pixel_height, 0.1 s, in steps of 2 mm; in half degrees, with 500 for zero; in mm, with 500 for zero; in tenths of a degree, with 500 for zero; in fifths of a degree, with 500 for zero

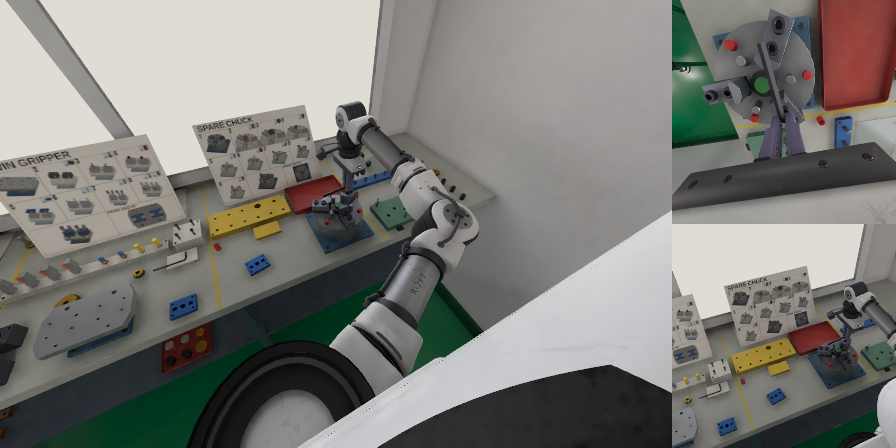R 38 472 583, 0 100 0, -48 0 88, 7. Base. Head -26 49. Camera 1475, 0 75 66, 100 0 0

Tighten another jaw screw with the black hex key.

R347186499500514500493 B500500500
